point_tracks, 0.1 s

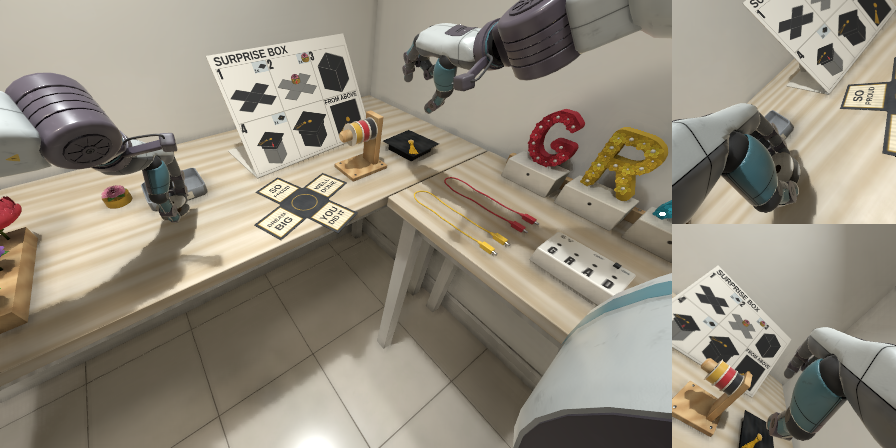R 175 -281 593, -5 23 97, -48 -86 18, 40, tips 21 17 153, 21 99 155, 9 54 93. L -327 -40 577, 0 73 69, 24 67 -71, 37, tips 22 -28 153, 30 -84 154, 6 -86 155. Camera 435, 0 -73 -69
0: (443.2, 38.9, 0.476)
1: (426.7, 99.6, 0.587)
2: (411.5, 77.4, 0.598)
3: (0.021, 0.017, 0.153)
4: (0.021, 0.099, 0.155)
5: (0.009, 0.054, 0.093)
10: (147.0, 150.0, 0.495)
11: (171.7, 212.2, 0.557)
12: (176.1, 195.0, 0.597)
13: (0.022, -0.028, 0.153)
14: (0.030, -0.084, 0.154)
15: (0.006, -0.086, 0.155)

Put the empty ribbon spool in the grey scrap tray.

0: (443.0, 38.9, 0.476)
1: (426.6, 99.7, 0.587)
2: (411.3, 77.3, 0.598)
5: (0.009, 0.055, 0.092)
10: (143.6, 139.8, 0.506)
11: (168.3, 199.8, 0.573)
12: (172.8, 187.7, 0.603)
13: (0.023, -0.041, 0.150)
14: (0.029, -0.078, 0.152)
15: (0.006, -0.079, 0.153)
